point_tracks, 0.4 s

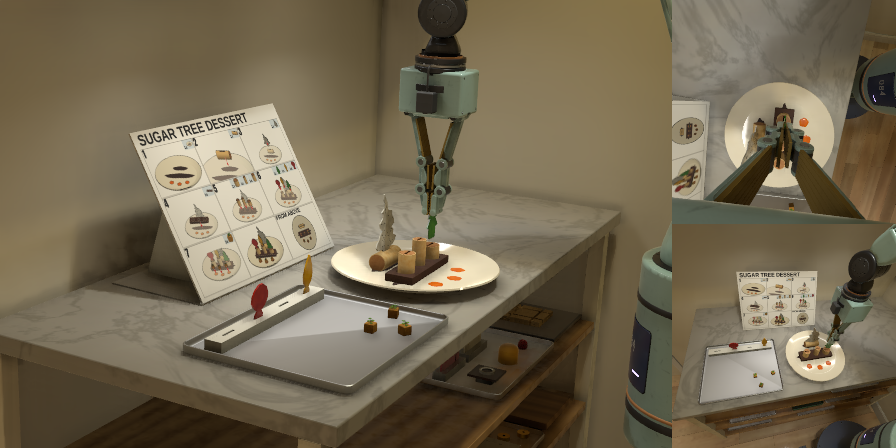R 174 -39 2017, -3 97 26, 88 15 -46, 1. Base. Camera 608, 4 -96 -26
0: (435.3, 135.4, 1.986)
1: (426.3, 200.3, 2.022)
2: (437.2, 202.0, 2.012)
base: (0.000, 0.000, 0.000)

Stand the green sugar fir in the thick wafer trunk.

0: (435.7, 137.0, 1.986)
1: (426.9, 201.8, 2.022)
2: (437.0, 203.4, 2.012)
